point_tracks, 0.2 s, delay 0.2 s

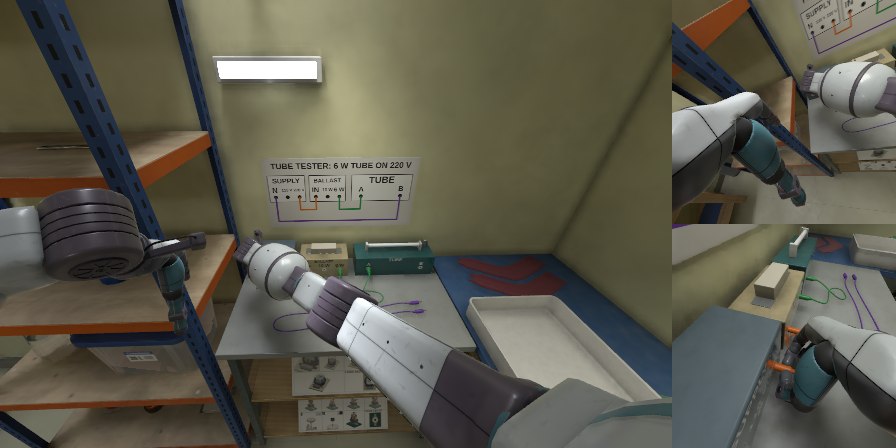R -205 213 1032, -17 55 82, 98 13 12, 0, tips 24 44 132, 28 70 135, 9 55 79. L -305 144 499, 0 86 51, 42 47 -78, 86, tips 21 14 152, 22 -129 153, 9 -55 93. Base. Head -25 31. Camera 743, 0 -86 -51
0: (285.5, 262.5, 0.934)
1: (282.7, 274.6, 1.031)
2: (287.6, 275.2, 1.034)
3: (0.024, 0.044, 0.132)
4: (0.028, 0.070, 0.135)
5: (0.009, 0.055, 0.079)
10: (159.6, 246.7, 0.437)
11: (179.6, 315.7, 0.457)
12: (182.9, 278.6, 0.540)
13: (0.021, 0.014, 0.152)
14: (0.022, -0.129, 0.153)
15: (0.009, -0.055, 0.093)
base: (0.000, 0.000, 0.000)
head: (-0.429, 0.541)

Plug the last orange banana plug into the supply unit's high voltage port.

0: (285.5, 262.5, 0.935)
1: (282.8, 274.6, 1.031)
2: (287.7, 275.1, 1.034)
3: (0.025, 0.059, 0.125)
4: (0.030, 0.055, 0.127)
10: (159.3, 246.7, 0.436)
11: (179.3, 315.8, 0.457)
12: (182.6, 278.7, 0.539)
14: (0.021, -0.129, 0.153)
15: (0.009, -0.054, 0.094)
